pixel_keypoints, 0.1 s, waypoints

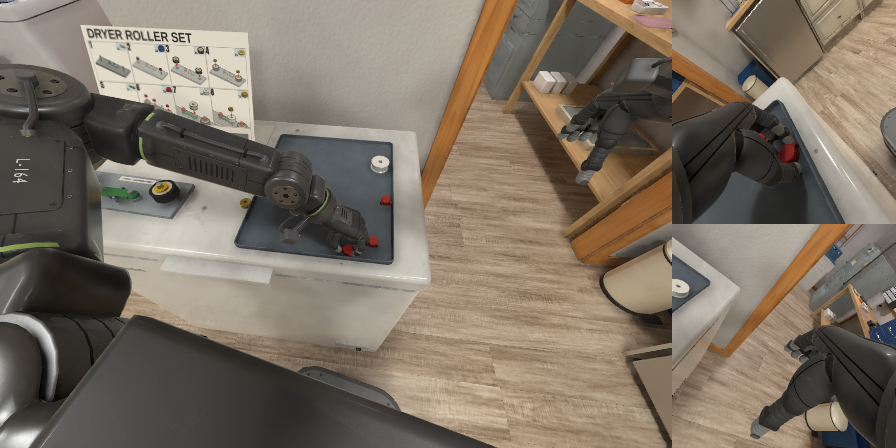R 337 -99 351, 0 59 80, 30 -77 57, 81, tips 13 -10 103, 18 89 104, 3 89 105, -11 90 102, -24 88 86. L 23 52 520, 0 59 80, -100 -7 5, 20, tips 13 -22 105, 20 -54 105, 6 -56 105, -9 -34 54, -18 -33 49. Base. Camera 1317, 0 -59 -81

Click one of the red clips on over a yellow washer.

R827249498746429499729364499 L512482501504535500515537502t502478492i499510497m500510496r500500497l501500497
